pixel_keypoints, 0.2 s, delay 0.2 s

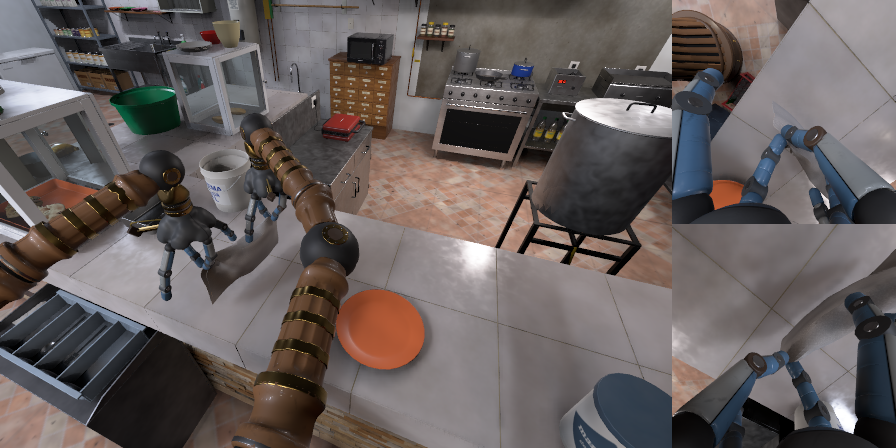R -201 -26 951, 1 77 64, -89 -28 35, 0, tips 0 -4 178, 116 0 177, 3 14 181, -123 0 175. L -357 105 800, 1 76 65, -89 -29 35, 0, tips 0 7 180, 115 0 177, -2 -9 179, -115 0 177. Camera 771, -1 -76 -65

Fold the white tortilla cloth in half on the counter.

R429438501t500513492i500500500m497478487r494500495 L351506500363555500369559500t500486492i500500500m502519488r500500500
